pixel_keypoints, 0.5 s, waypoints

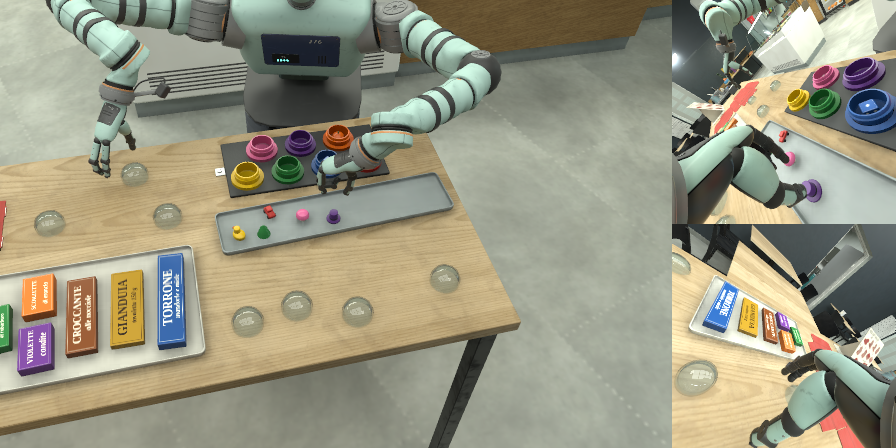R -429 -129 1267, -3 65 76, -44 67 -60, 71, tips 13 -3 105, 18 81 106, 4 81 105. L -2 -69 1304, -4 65 76, 100 4 1, 20, tips 13 -17 105, 13 -62 105, 6 -37 62. Base. Camera 1822, 3 -65 -76

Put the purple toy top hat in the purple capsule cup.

R269330500i500500500m500500500 L500396501506462500489461500t500500500i500500501m500500499 B500500500
